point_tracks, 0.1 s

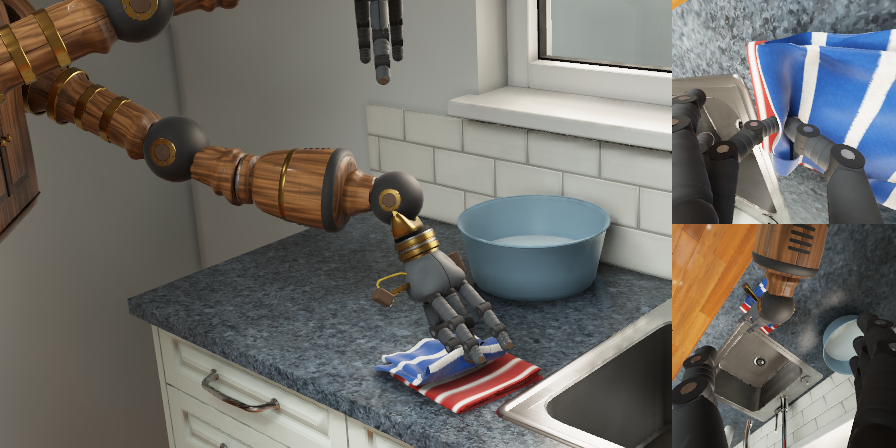R 62 -221 1412, 8 94 34, 3 -34 94, 126, tips 0 -75 145, 23 74 147, 0 74 147, -23 74 147. L 177 178 1452, 40 92 -4, -36 19 91, 0, tips 0 8 145, 23 -77 145, 0 -10 147, -23 -78 145. Camera 718, -8 -94 -34
0: (375.6, -30.6, 1.372)
1: (382.0, 70.8, 1.343)
2: (380.3, 50.1, 1.481)
3: (0.000, -0.075, 0.145)
4: (0.023, 0.074, 0.147)
5: (0.000, 0.074, 0.147)
6: (-0.023, 0.074, 0.147)
10: (427.6, 271.6, 1.457)
11: (458.7, 351.4, 1.462)
12: (465.6, 350.2, 1.443)
13: (0.000, 0.008, 0.145)
14: (0.023, -0.077, 0.145)
15: (0.000, -0.010, 0.147)
16: (-0.023, -0.078, 0.145)

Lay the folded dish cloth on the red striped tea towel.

0: (375.8, -30.5, 1.372)
1: (382.2, 70.9, 1.343)
2: (380.6, 50.1, 1.481)
10: (428.8, 272.0, 1.455)
11: (460.5, 351.9, 1.459)
12: (467.2, 350.6, 1.440)
13: (0.000, 0.001, 0.141)
14: (0.023, -0.077, 0.146)
15: (0.000, 0.004, 0.142)
16: (-0.023, -0.077, 0.145)
